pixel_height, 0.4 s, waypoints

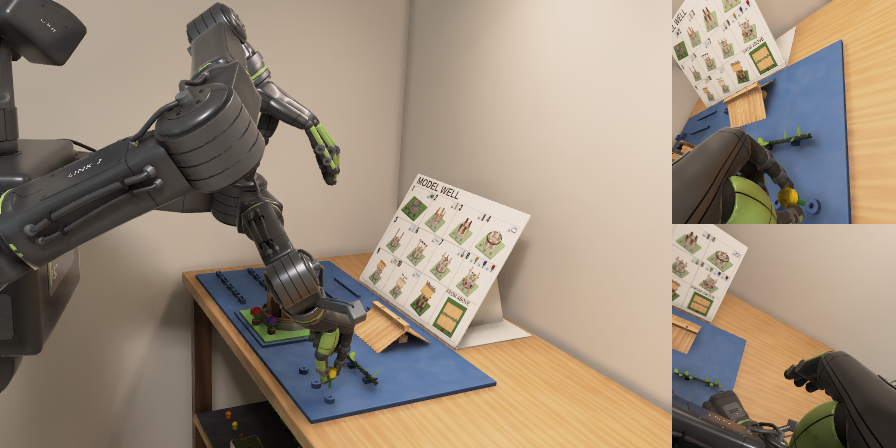R -60 209 1033, 0 100 0, 99 0 15, 96, tips 15 -12 123, 21 106 124, 4 106 125, -13 107 122, -28 104 102. L 15 537 1059, -3 100 8, -55 5 -83, 6, tips 15 -30 124, 16 -59 125, 7 -44 67, -10 -41 59, -21 -40 54. Base. Camera 601, 1 26 96, 100 -4 0

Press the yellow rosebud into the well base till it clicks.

R288173393t500500500 L326366065500500500494t501494499i501506498m500500500r500500500l500500500 B500500500
